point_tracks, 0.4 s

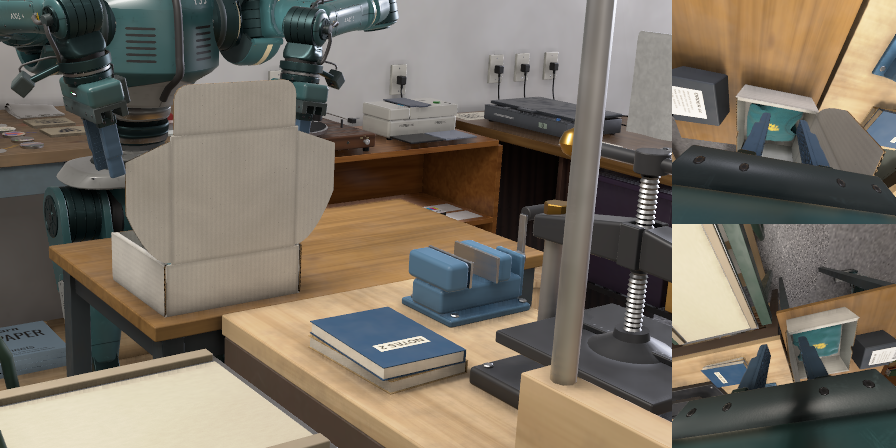R -310 -82 1444, 14 91 38, -56 -24 79, 40. L -75 -111 1723, -13 98 14, 55 19 -81, 38. Base. Camera 561, 4 -96 -27
0: (87.8, 78.0, 1.399)
1: (116.7, 167.5, 1.420)
2: (99.5, 158.7, 1.468)
10: (298.3, 81.2, 1.707)
11: (298.2, 157.4, 1.700)
12: (279.7, 152.6, 1.747)
base: (0.000, 0.000, 0.000)

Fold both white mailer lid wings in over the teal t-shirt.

0: (87.5, 78.3, 1.398)
1: (116.4, 167.8, 1.420)
2: (99.2, 158.9, 1.468)
10: (336.5, 69.1, 1.693)
11: (331.4, 145.9, 1.688)
12: (312.0, 139.5, 1.734)
